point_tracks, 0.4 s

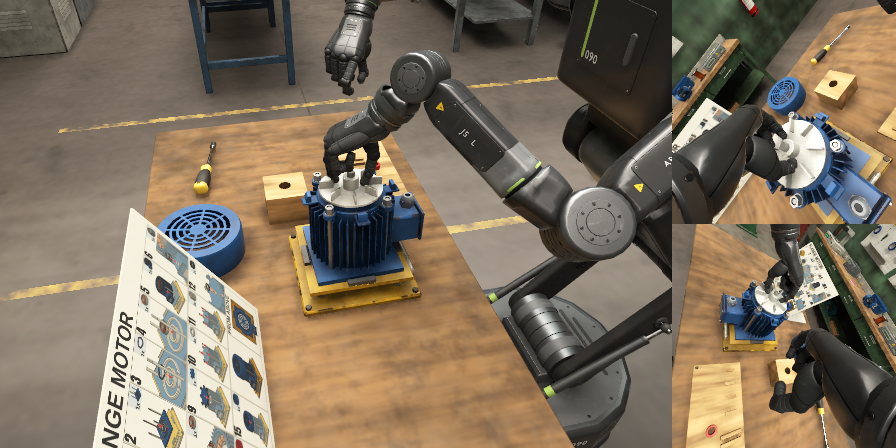R 38 -269 1012, 2 77 64, -40 59 -70, 24, tips 17 19 106, 17 74 107, 6 44 74, -10 40 66, -21 39 60. L 23 -80 861, 1 77 64, 98 11 -15, 21, tips 14 -21 124, 15 -72 125, 7 -43 70, -10 -41 62, -21 -40 56. Base. Camera 702, -1 -77 -64
0: (354.6, 29.2, 0.935)
1: (358.0, 85.2, 1.028)
2: (349.9, 94.2, 0.997)
3: (0.017, 0.019, 0.106)
4: (0.017, 0.074, 0.107)
5: (0.006, 0.044, 0.074)
6: (-0.010, 0.040, 0.066)
7: (-0.021, 0.039, 0.060)
10: (348.7, 112.8, 0.785)
11: (360.2, 177.6, 0.858)
12: (336.6, 175.3, 0.865)
13: (0.014, -0.021, 0.124)
14: (0.015, -0.072, 0.125)
15: (0.007, -0.043, 0.070)
16: (-0.010, -0.041, 0.062)
17: (-0.021, -0.040, 0.056)
base: (0.000, 0.000, 0.000)

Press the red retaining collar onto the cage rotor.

0: (354.7, 29.1, 0.935)
1: (358.1, 85.1, 1.028)
2: (349.9, 94.0, 0.997)
7: (-0.021, 0.039, 0.059)
10: (349.0, 107.6, 0.781)
11: (360.8, 173.2, 0.854)
12: (336.6, 170.8, 0.860)
14: (0.015, -0.072, 0.126)
15: (0.006, -0.044, 0.074)
16: (-0.010, -0.040, 0.065)
17: (-0.021, -0.039, 0.059)
